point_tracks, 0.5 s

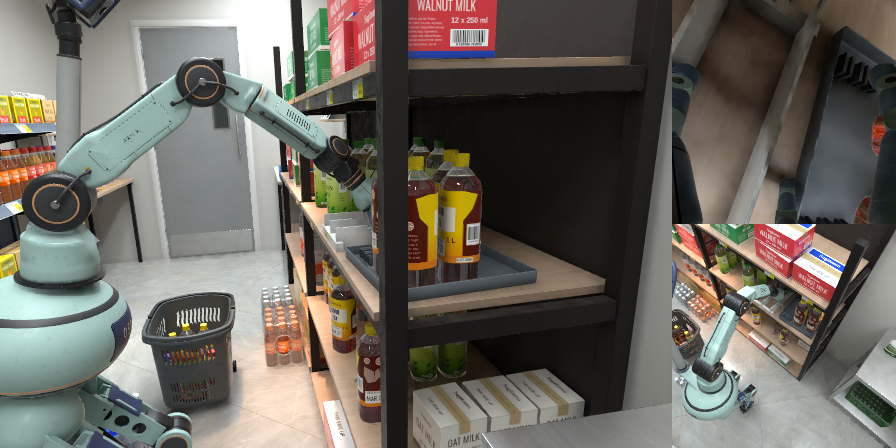R 159 1 1151, 68 70 20, 13 15 -98, 142, tips 0 -82 147, 71 41 147, -75 48 145. Base. Camera 1204, -4 -97 -24
0: (364.7, 190.8, 1.127)
1: (387.4, 218.9, 1.230)
2: (403.8, 228.2, 1.071)
3: (0.000, -0.082, 0.147)
4: (0.071, 0.041, 0.147)
5: (-0.075, 0.048, 0.145)
base: (0.000, 0.000, 0.000)

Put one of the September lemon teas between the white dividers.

0: (358.3, 167.7, 1.112)
1: (384.0, 197.4, 1.212)
2: (397.1, 204.3, 1.053)
3: (0.000, -0.083, 0.147)
5: (-0.072, 0.041, 0.146)
